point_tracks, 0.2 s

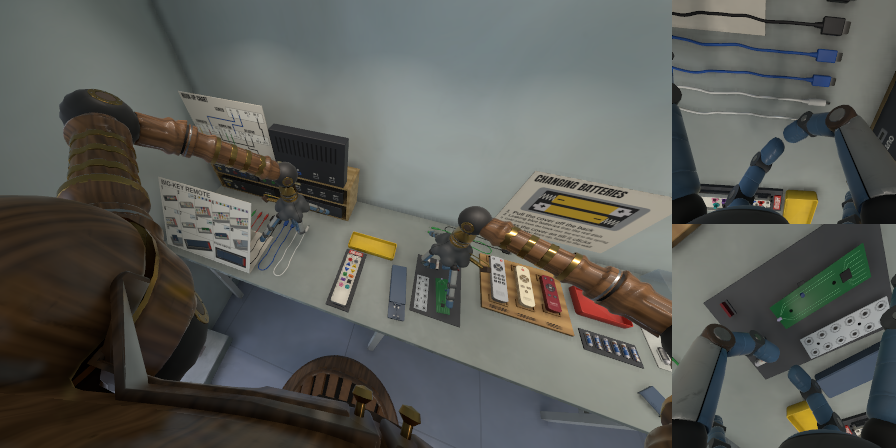R 388 165 850, 0 62 79, -100 -5 4, 23, tips 0 -21 163, 146 0 157, 0 21 163, -146 0 157. L -167 15 954, 0 62 78, -50 -68 54, 7, tips 0 13 163, 146 0 158, 0 -13 163, -146 0 158. Base. Head 20 52. Camera 838, 0 -62 -79
0: (450.0, 249.9, 0.756)
1: (443.0, 266.8, 0.849)
2: (431.5, 266.1, 0.851)
3: (0.000, -0.021, 0.163)
4: (0.146, 0.000, 0.157)
5: (0.000, 0.021, 0.163)
6: (-0.146, 0.000, 0.157)
10: (291.6, 207.3, 0.861)
11: (294.6, 224.3, 0.962)
12: (297.1, 228.6, 0.947)
13: (0.000, 0.013, 0.163)
14: (0.146, 0.000, 0.158)
15: (0.000, -0.013, 0.163)
16: (-0.146, 0.000, 0.158)
base: (0.000, 0.000, 0.000)
head: (0.349, 0.900)

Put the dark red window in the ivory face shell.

0: (461.0, 249.0, 0.765)
1: (453.0, 266.5, 0.856)
2: (441.3, 264.5, 0.862)
5: (0.000, 0.022, 0.163)
15: (0.000, -0.014, 0.163)
16: (-0.145, 0.000, 0.158)
head: (0.347, 0.900)
